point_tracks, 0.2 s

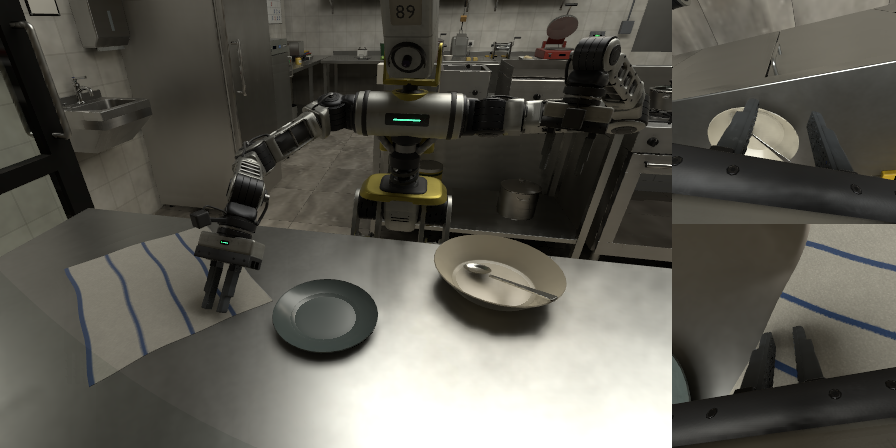R -212 141 652, -21 96 -19, -94 -15 30, 20. L 460 -118 758, -9 93 36, 79 29 -54, 52. Camera 453, -1 -88 -48
0: (232.8, 237.1, 0.675)
1: (224.4, 305.3, 0.646)
2: (205.2, 300.4, 0.658)
10: (578.9, 103.9, 0.715)
11: (579.9, 168.8, 0.738)
12: (540.5, 161.7, 0.777)

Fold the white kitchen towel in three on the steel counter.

0: (224.9, 246.7, 0.656)
1: (210.4, 316.9, 0.626)
2: (192.3, 310.2, 0.641)
10: (578.9, 104.1, 0.714)
11: (579.9, 169.0, 0.738)
12: (540.5, 161.9, 0.777)
